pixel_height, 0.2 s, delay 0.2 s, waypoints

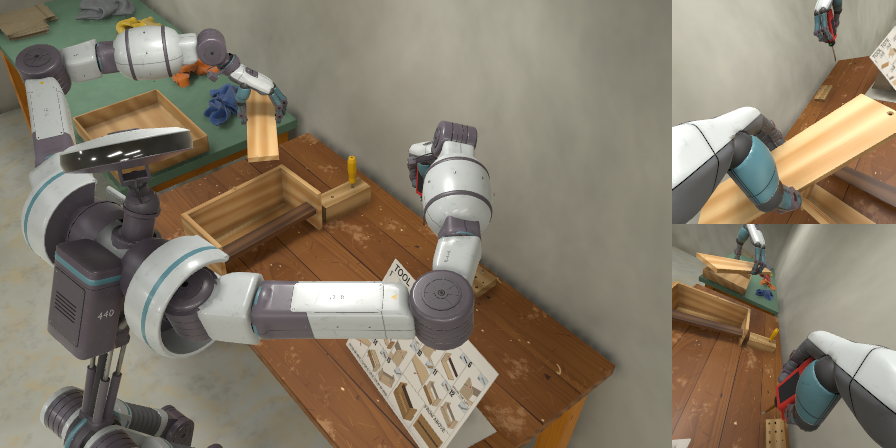R 203 1077 1373, 0 100 4, -25 -4 97, 32, tips 0 31 149, 29 78 153, 8 89 155. L -238 1076 1710, 0 100 -1, -100 0 -10, 78, tips 21 -10 153, 28 -108 154, 6 -108 154. Base. Camera 1500, -1 66 75, 100 1 0

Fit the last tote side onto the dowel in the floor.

R420185424500500500484t519545484i501476491m500480493 L256120415500463500485t504446488i500536494m500520497 B500500500
